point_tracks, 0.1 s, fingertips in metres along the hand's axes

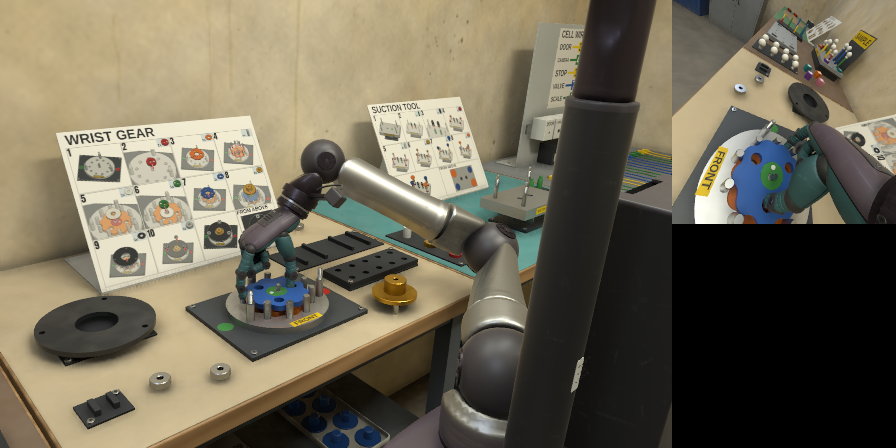R -120 109 978, -2 96 28, -88 12 -46, 49, tips 15 3 125, 15 88 125, 7 45 62, -10 43 56, -22 42 51. Base. Camera 1338, 5 -94 -34
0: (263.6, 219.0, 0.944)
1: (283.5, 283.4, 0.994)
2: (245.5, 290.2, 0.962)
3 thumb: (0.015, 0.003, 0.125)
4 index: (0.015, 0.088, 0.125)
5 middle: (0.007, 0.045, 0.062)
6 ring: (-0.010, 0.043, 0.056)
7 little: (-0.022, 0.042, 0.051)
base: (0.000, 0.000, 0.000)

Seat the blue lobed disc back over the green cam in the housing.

0: (263.3, 219.2, 0.945)
1: (283.4, 283.5, 0.995)
2: (245.1, 290.3, 0.963)
3 thumb: (0.015, 0.001, 0.125)
4 index: (0.015, 0.090, 0.125)
5 middle: (0.007, 0.044, 0.063)
6 ring: (-0.010, 0.044, 0.056)
7 little: (-0.021, 0.041, 0.052)
